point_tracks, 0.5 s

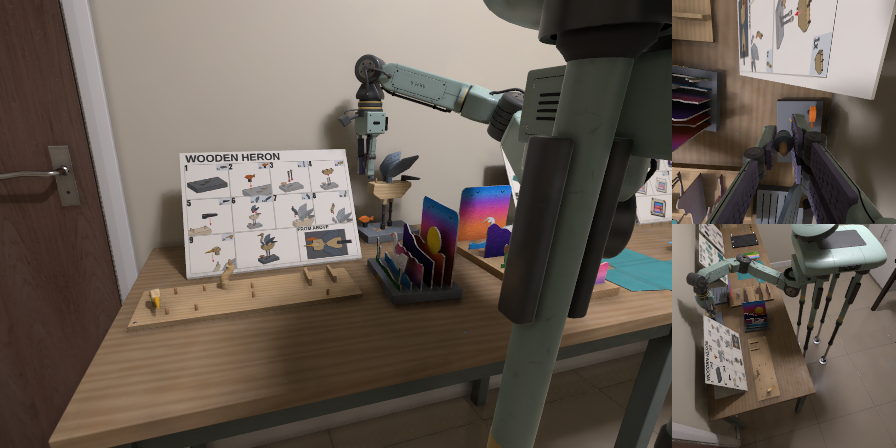R 87 -151 955, -1 95 30, -34 -28 90, 16. Base. Camera 364, 1 -95 -31
0: (368.4, 121.7, 0.919)
1: (369.7, 168.6, 0.939)
2: (364.1, 166.7, 0.971)
base: (0.000, 0.000, 0.000)

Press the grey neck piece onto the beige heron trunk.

0: (374.7, 121.5, 0.964)
1: (375.2, 166.0, 0.988)
2: (370.8, 164.6, 1.013)
